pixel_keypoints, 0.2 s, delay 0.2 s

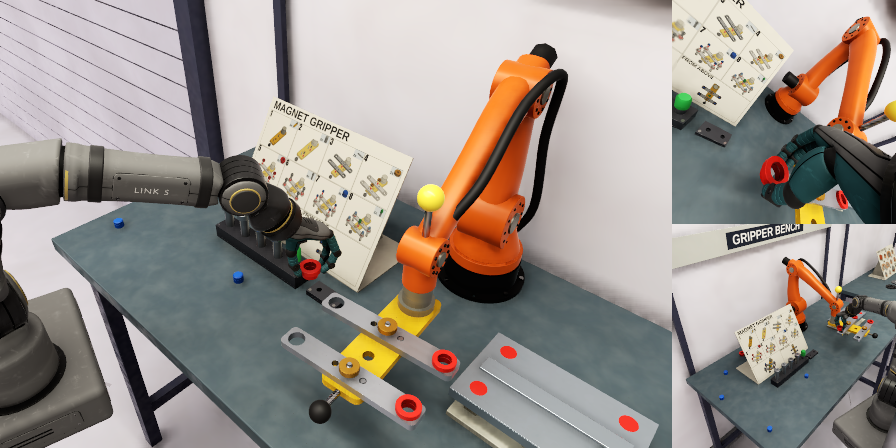R -40 69 862, -2 81 58, 90 -24 37, 29, tips 13 17 105, 18 59 105, 3 57 105. Base. Camera 782, 1 -80 -60

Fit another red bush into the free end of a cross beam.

R502500496491595499509586493t501509499i500493499m500497499 B500500500
